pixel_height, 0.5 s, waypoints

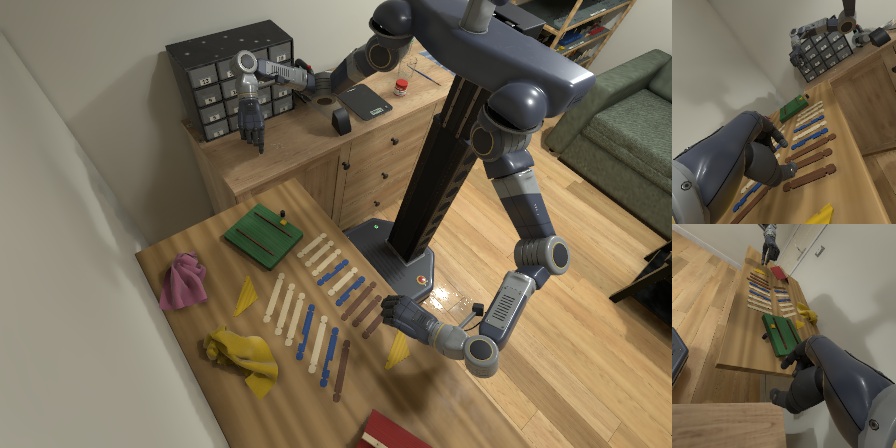R -180 771 835, 4 99 -15, 23 -16 -96, 21, tips 15 22 124, 15 72 126, 6 43 74, -10 40 66, -21 39 60. L 202 818 316, -37 87 32, 70 49 -52, 14, tips 15 -26 125, 15 -67 125, 7 -44 74, -10 -40 66, -21 -39 59. Base. Camera 904, 7 82 57, 100 -8 0

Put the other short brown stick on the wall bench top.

R259144133500500500499t500500500i500500500m500500500r500500500l500500500 L401296152500500500501t500500500i500500500m500500499r500500500l500500500 B500500500
